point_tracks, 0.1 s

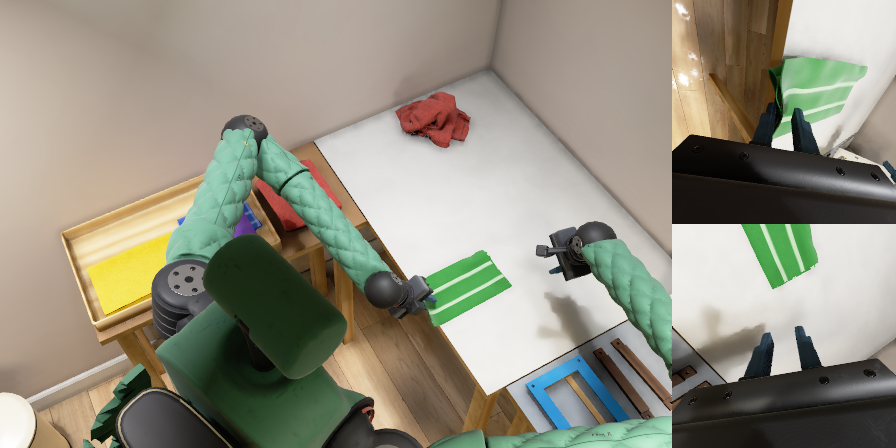R 515 92 1697, -14 26 96, -28 -94 21, 30. L 231 199 1800, 58 22 78, 69 -65 -32, 22. Base. Camera 1620, -4 -57 -82
0: (574.4, 250.4, 1.582)
1: (554.6, 271.5, 1.691)
2: (547.4, 251.7, 1.702)
10: (402.3, 294.6, 1.706)
11: (432.3, 296.4, 1.793)
12: (420.2, 306.6, 1.807)
base: (0.000, 0.000, 0.000)

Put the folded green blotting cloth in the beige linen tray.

0: (574.3, 250.3, 1.582)
1: (554.6, 271.5, 1.691)
2: (547.4, 251.7, 1.702)
10: (401.6, 295.0, 1.707)
11: (430.6, 297.7, 1.795)
12: (420.8, 306.0, 1.806)
